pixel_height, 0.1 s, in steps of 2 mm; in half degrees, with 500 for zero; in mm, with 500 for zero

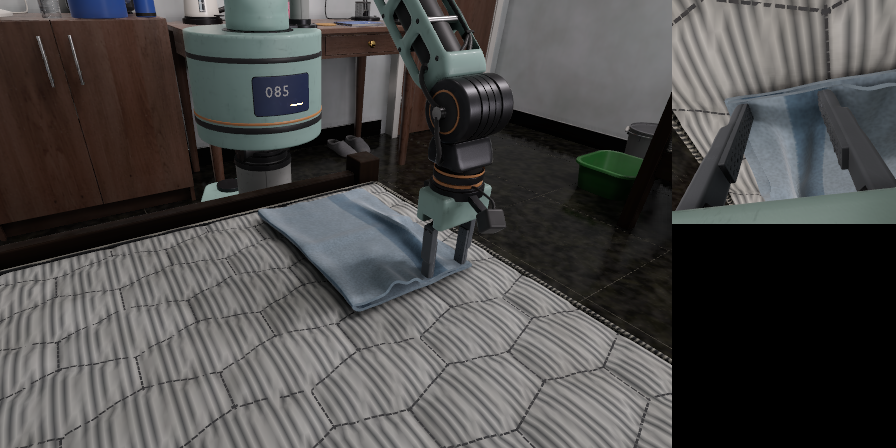R 165 350 492, 3 100 1, -86 3 -52, 54. Camera 914, 1 50 87, 100 -2 0

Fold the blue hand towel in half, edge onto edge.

R443266280500500500502
